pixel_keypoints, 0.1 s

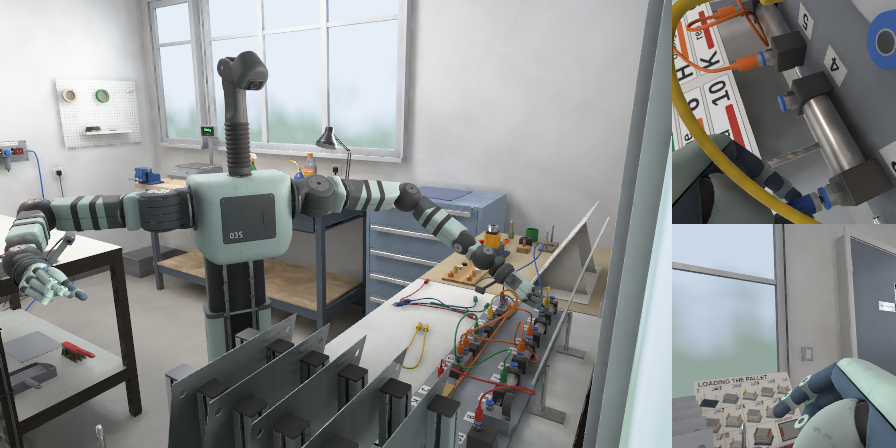R -452 122 804, 89 44 -11, -1 -23 -97, 17, tips 12 19 104, 13 60 105, 6 36 62, -8 34 55. L 565 231 1286, 80 58 11, 0 -20 98, 2, tips 13 -28 104, 13 -48 106, 6 -38 53, -9 -36 47. Base. Camera 632, -1 -97 -25

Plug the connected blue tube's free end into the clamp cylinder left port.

R184555500245605497235602503t500500500i500499500m500500499r500500500 L669591503700627501703630507t506473487i506530483m500500500r500500500 B500500500
